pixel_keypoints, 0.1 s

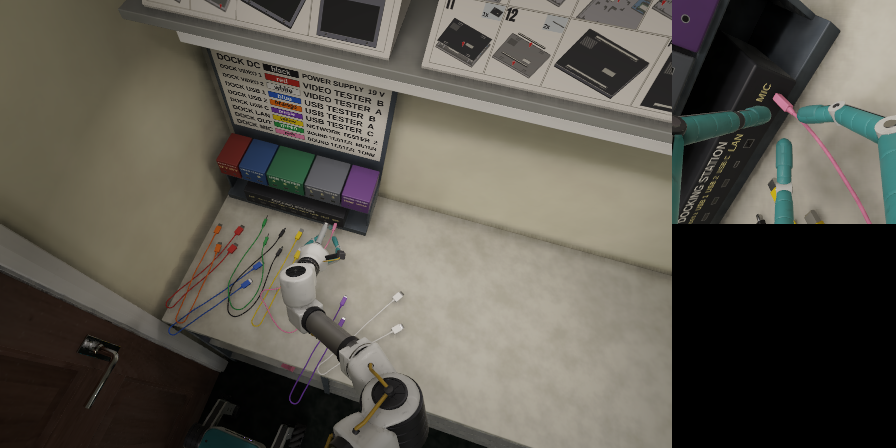R -22 31 1144, 23 -38 90, -19 89 42, 27, tips 0 -20 199, 17 10 199, -17 10 200. Base. Camera 1097, 1 -47 -88

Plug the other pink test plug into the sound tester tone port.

R476559468488523474485539470t500505499i495497498m505497498 B500500500
